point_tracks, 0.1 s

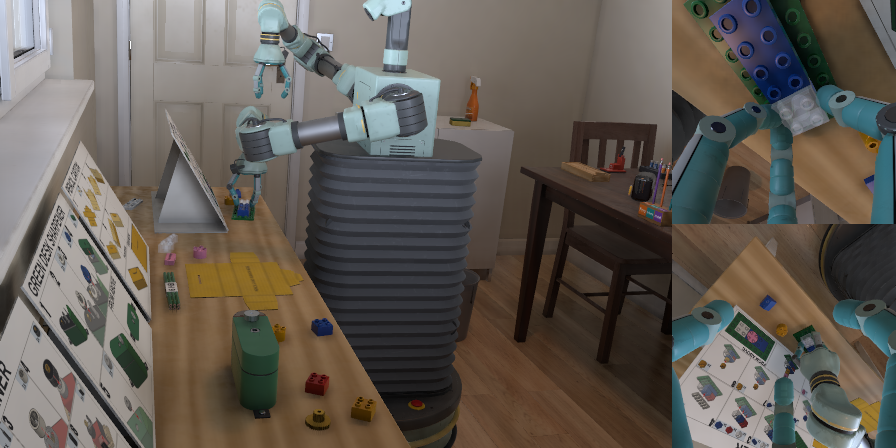R -214 -412 2252, -7 96 28, 53 27 -80, 83, tips 0 -50 147, 43 24 147, -43 25 147. L -256 -65 2127, -7 96 28, -99 -5 -9, 18, tips 0 36 147, 5 -6 146, -6 -6 146. Base. Camera 598, 7 -95 -29
0: (268.4, 52.5, 2.218)
1: (259.4, 89.6, 2.293)
2: (274.4, 93.8, 2.210)
3: (0.000, -0.050, 0.147)
4: (0.043, 0.024, 0.147)
5: (-0.043, 0.025, 0.147)
10: (250.3, 161.3, 2.093)
11: (242.1, 200.7, 2.125)
12: (255.2, 201.4, 2.129)
13: (0.000, 0.036, 0.147)
14: (0.005, -0.006, 0.146)
15: (-0.006, -0.006, 0.146)
base: (0.000, 0.000, 0.000)

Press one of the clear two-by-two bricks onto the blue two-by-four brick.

0: (268.3, 52.5, 2.218)
1: (259.4, 89.6, 2.293)
2: (274.4, 93.8, 2.210)
4: (0.043, 0.025, 0.147)
5: (-0.043, 0.024, 0.147)
10: (250.2, 162.3, 2.094)
11: (242.3, 201.7, 2.126)
12: (255.0, 202.3, 2.129)
13: (0.000, 0.012, 0.138)
14: (-0.017, 0.010, 0.128)
15: (0.017, 0.010, 0.128)
